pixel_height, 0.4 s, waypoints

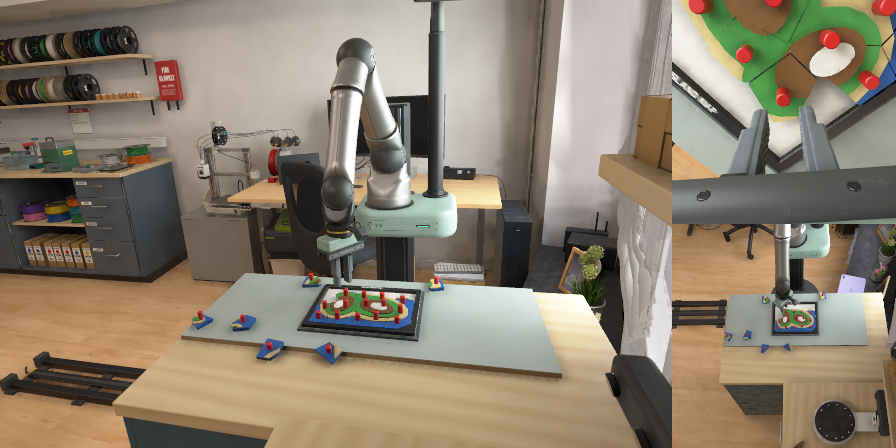R -13 469 980, -1 100 0, -77 0 -63, 24. Base. Camera 544, -2 31 95, 100 6 0

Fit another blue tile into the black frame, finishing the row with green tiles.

R320267077500556499500 B500500500
